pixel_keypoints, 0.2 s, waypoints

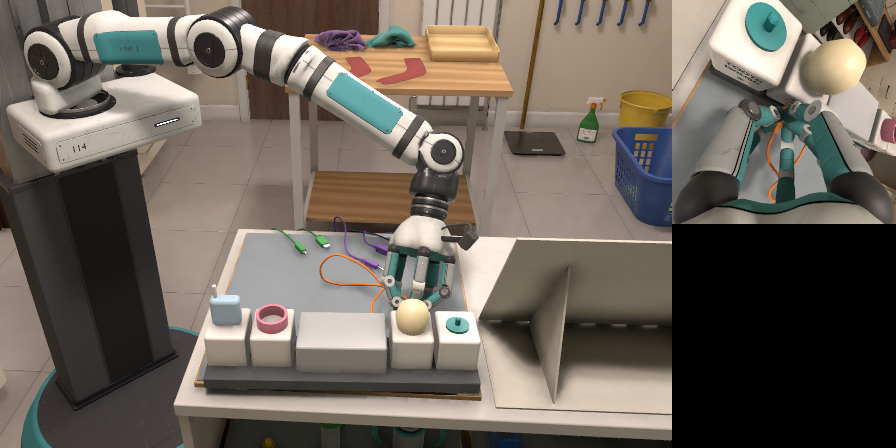R 116 137 998, -20 97 -12, -92 -15 35, 7, tips 0 -11 143, 9 -4 143, 6 8 143, -4 14 146, -12 -9 145. Base. Camera 1560, 0 -85 -53

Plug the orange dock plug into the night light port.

R588519499579632500567628497t500505497i493503495m495495496r504486492l511509493 B500500500
